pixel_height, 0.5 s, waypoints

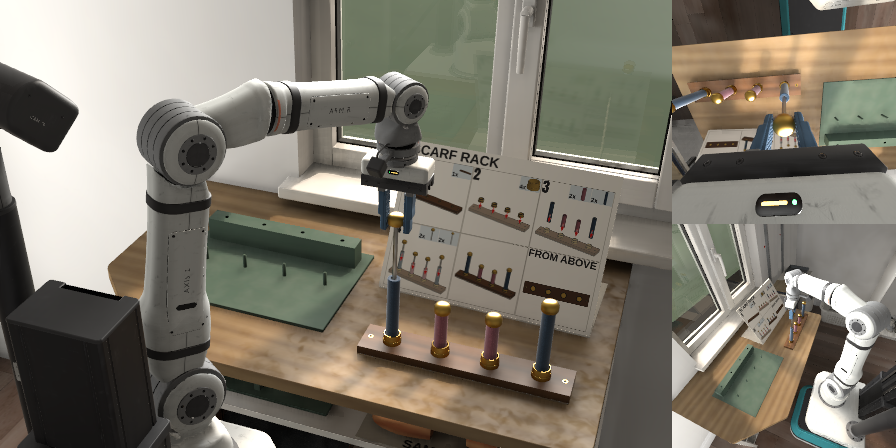R 93 769 1310, 0 100 0, -93 0 36, 29. Base. Camera 1038, -1 51 86, 100 1 0

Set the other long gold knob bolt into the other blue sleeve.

R395228257500500500471 B500500500
